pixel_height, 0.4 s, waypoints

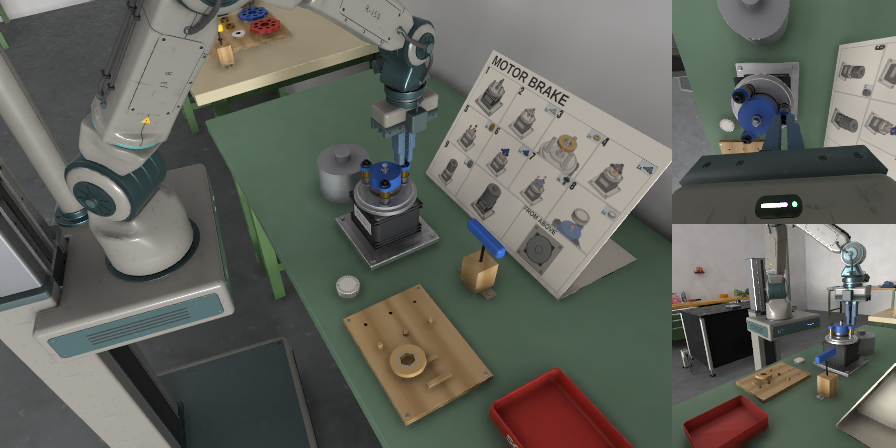R 81 556 743, 0 100 1, 87 0 50, 8. Base. Camera 737, -6 70 72, 100 8 0

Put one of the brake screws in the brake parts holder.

R402153185501394499493 B500500500
